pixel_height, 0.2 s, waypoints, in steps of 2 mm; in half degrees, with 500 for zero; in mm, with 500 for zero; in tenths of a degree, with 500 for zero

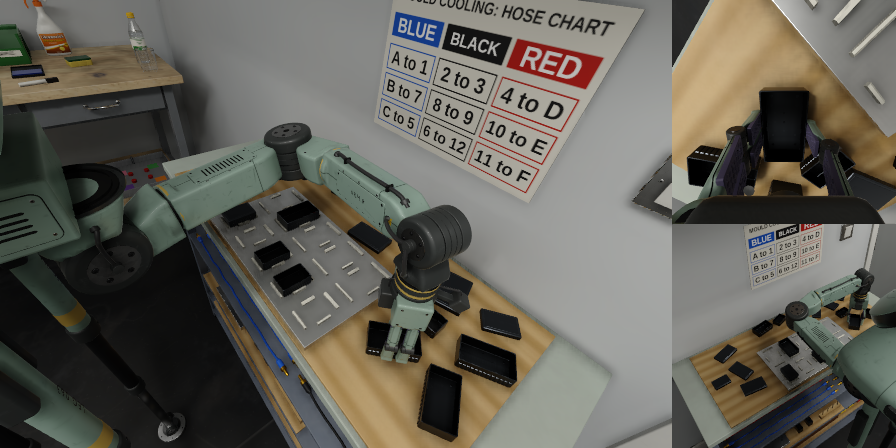R 143 504 287, 0 100 0, 15 0 99, 52. Base. Camera 1392, 5 65 76, 100 -7 0

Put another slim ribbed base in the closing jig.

R396331451500500500491 B500500500
